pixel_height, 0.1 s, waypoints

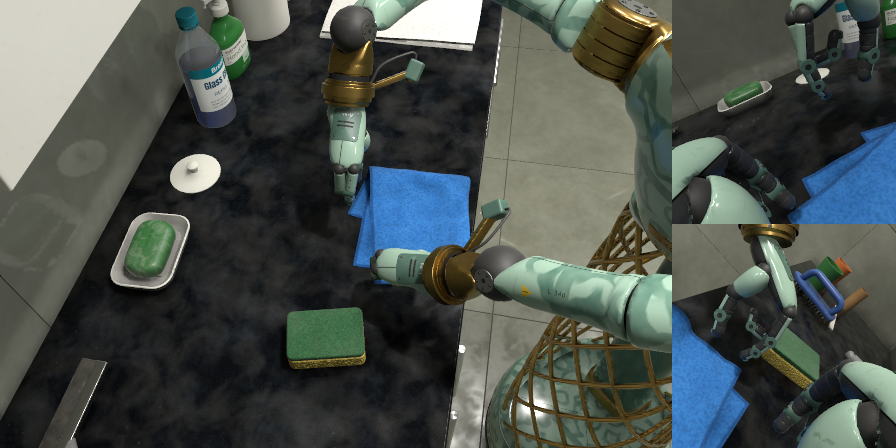R -25 641 530, 0 100 0, -23 0 -97, 17, tips 13 19 105, 12 60 105, 5 36 62. L 29 686 423, -1 90 43, 99 7 -13, 16, tips 12 -19 104, 13 -60 106, 5 -37 63. Camera 724, -6 81 59, 100 7 0

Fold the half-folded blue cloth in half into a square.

R353186083500500500499t500500500i500500500m500500501 L395267034505492496499t500500500i500500500m500500500
